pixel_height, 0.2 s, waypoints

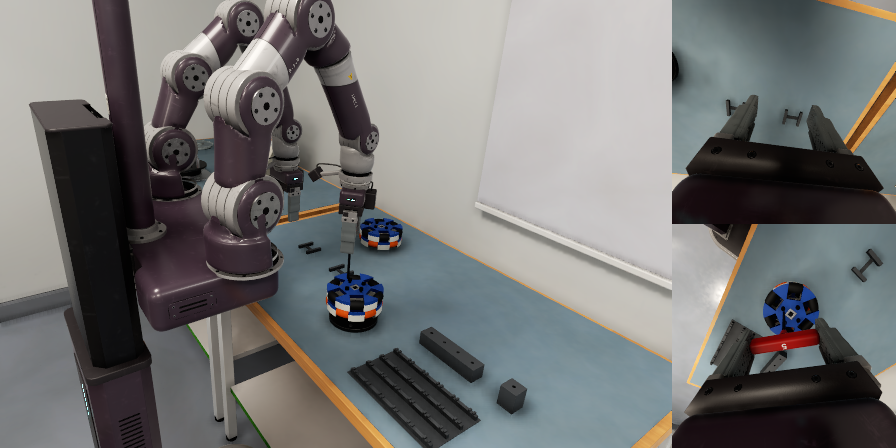R 50 454 943, -2 100 0, 16 0 99, 83. L -115 506 1201, 0 100 0, -57 0 82, 70. Base. Camera 669, 2 41 91, 100 -4 0

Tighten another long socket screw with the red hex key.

R349236219500440500490 L285211163 B500500500
